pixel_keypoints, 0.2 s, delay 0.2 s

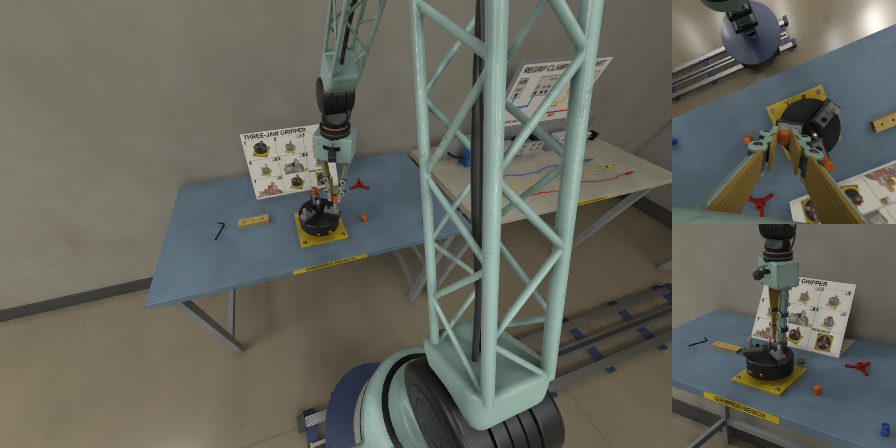R -3 -109 833, 0 67 74, -97 -19 17, 22. Camera 745, 0 -67 -74

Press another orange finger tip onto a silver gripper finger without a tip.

R498415503501456505496456501
